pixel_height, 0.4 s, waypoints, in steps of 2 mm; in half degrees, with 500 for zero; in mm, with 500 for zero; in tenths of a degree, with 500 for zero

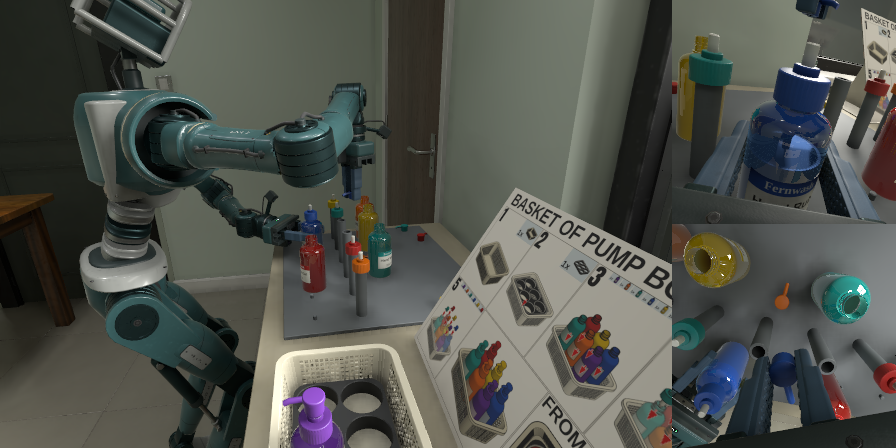R 28 233 850, 0 100 0, 56 0 -83, 19. L -70 346 901, 91 0 -42, -42 0 -91, 52. Base. Camera 1241, -1 34 94, 100 4 0

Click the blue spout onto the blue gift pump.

R336190505500532501481 L313232448500500500491
